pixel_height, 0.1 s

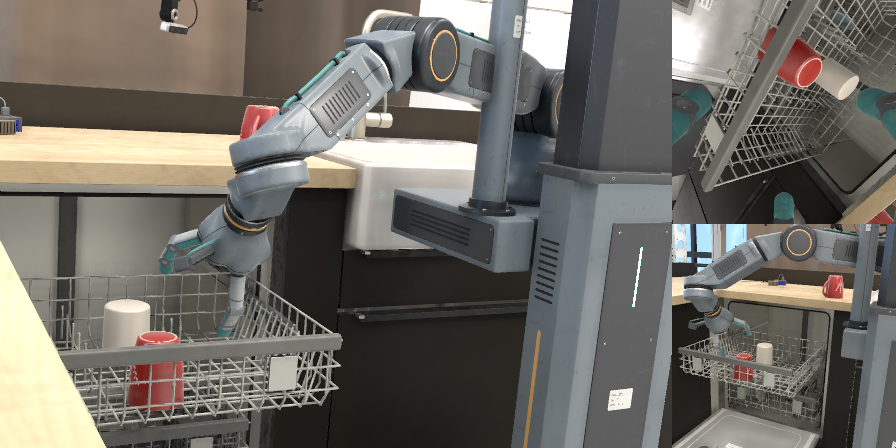R -141 297 1167, -29 74 60, -32 -67 67, 118, tips 0 -67 147, 58 33 147, -58 33 147. Camera 514, 1 17 99, 100 -8 0

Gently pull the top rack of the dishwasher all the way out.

done
